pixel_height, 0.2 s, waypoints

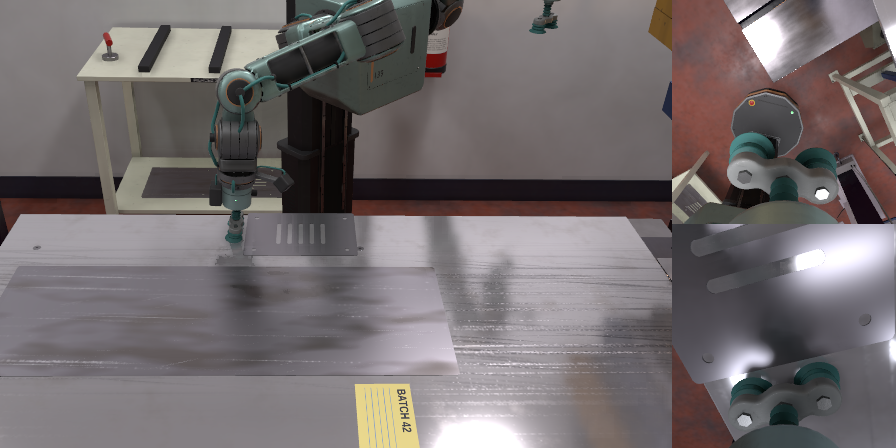R -165 730 1118, -7 100 0, 3 0 -100, 40. L 424 438 1434, 0 100 0, -68 0 -73, 40. Camera 727, 1 53 84, 100 -2 0

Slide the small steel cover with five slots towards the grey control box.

R252232000500501500500 L543028289
